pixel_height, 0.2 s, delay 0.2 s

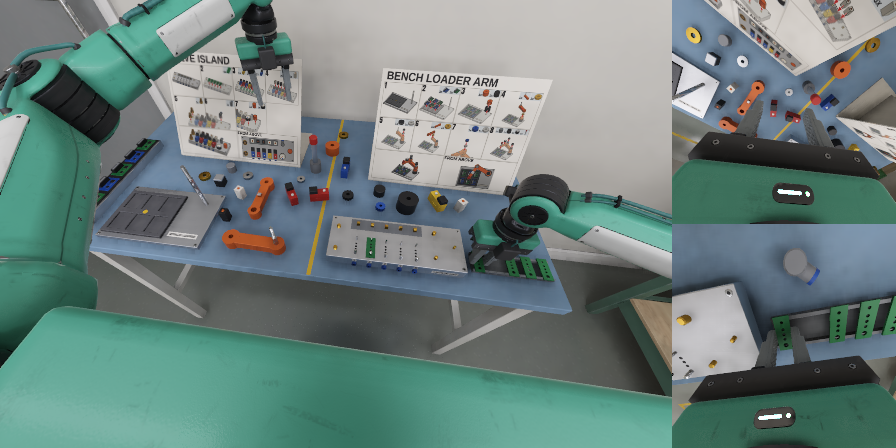R 345 524 278, 0 100 0, 99 0 -14, 21. L -153 304 611, 0 100 0, 95 0 32, 60. Base. Camera 547, 0 81 59, 100 0 0

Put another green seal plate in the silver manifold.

R480252052500500500490 L273096244 B500500500
